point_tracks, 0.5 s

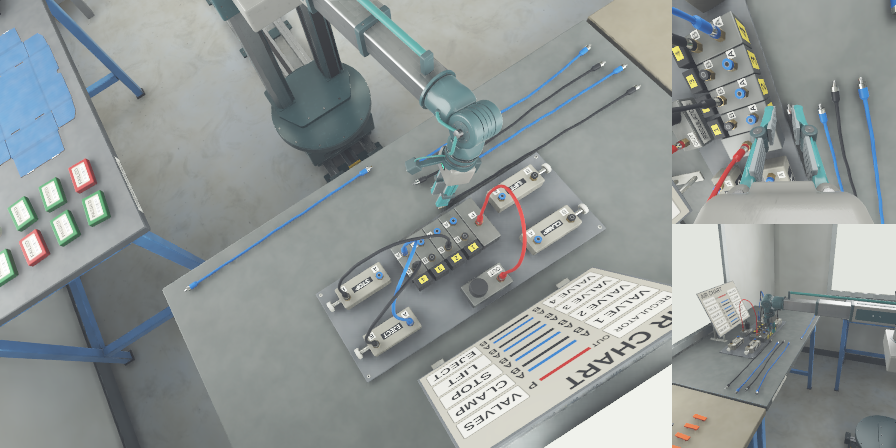R 231 -65 1029, -8 50 86, -22 -85 47, 21. Base. Camera 1066, -19 -31 -93
0: (455.9, 160.4, 0.925)
1: (442.5, 201.4, 1.019)
2: (436.5, 186.2, 1.039)
base: (0.000, 0.000, 0.000)

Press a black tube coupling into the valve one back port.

0: (494.6, 142.8, 0.957)
1: (470.4, 185.2, 1.045)
2: (460.2, 171.3, 1.060)
